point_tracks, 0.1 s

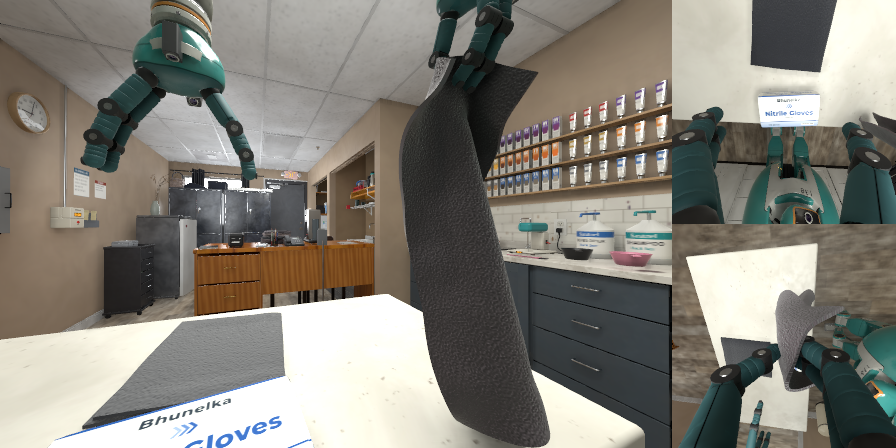R 156 -184 282, -5 99 14, 34 15 -93, 0, tips 0 -10 146, 12 5 147, -12 9 147. L -183 -73 266, 0 100 0, 94 0 33, 126, tips 0 75 145, 12 -74 147, -12 -74 147. Head -20 0. Camera 1109, 0 -100 0
0: (472.3, -32.9, 0.265)
1: (452.6, 80.1, 0.291)
2: (466.6, 72.5, 0.272)
3: (0.000, -0.010, 0.146)
4: (0.012, 0.005, 0.147)
5: (-0.012, 0.009, 0.147)
10: (181.7, 60.9, 0.266)
11: (247.1, 167.1, 0.290)
12: (101.6, 155.1, 0.242)
13: (0.000, 0.075, 0.145)
14: (0.012, -0.074, 0.147)
15: (-0.012, -0.074, 0.147)
head: (-0.341, -0.004)

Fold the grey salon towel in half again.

0: (472.7, -34.6, 0.265)
1: (453.0, 78.6, 0.290)
2: (466.8, 71.2, 0.272)
3: (0.000, 0.006, 0.139)
4: (0.012, -0.007, 0.142)
5: (-0.012, -0.003, 0.142)
10: (181.6, 59.7, 0.266)
11: (247.1, 166.2, 0.290)
12: (101.6, 154.1, 0.241)
